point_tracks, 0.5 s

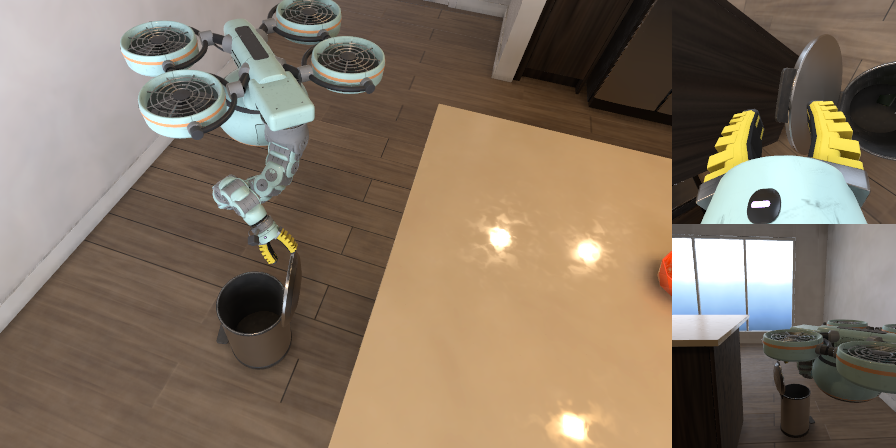R -158 88 1238, 52 79 31, -85 47 23, 48. Camera 1677, 4 -61 -79
0: (258.8, 220.6, 1.201)
1: (291.5, 247.4, 1.230)
2: (272.7, 257.7, 1.246)

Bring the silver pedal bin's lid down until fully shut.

0: (268.0, 230.8, 1.212)
1: (299.8, 257.3, 1.243)
2: (281.2, 267.3, 1.257)
